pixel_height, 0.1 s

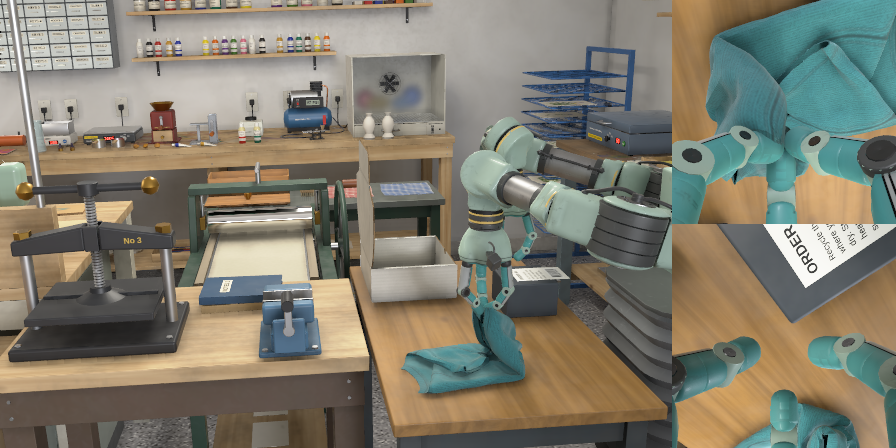R 335 479 1440, 0 100 0, 48 0 -88, 34, tips 0 -25 147, 22 13 146, -22 13 147. L 248 503 1218, 0 100 0, -88 0 -47, 0, tips 0 9 144, 5 -6 142, -5 -5 143. Base. Camera 622, -1 27 96, 100 3 0

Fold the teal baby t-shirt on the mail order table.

R504253143500500500499t500500500i500500500m500500500 L497300129500500500521t500479486i477516479m524516478
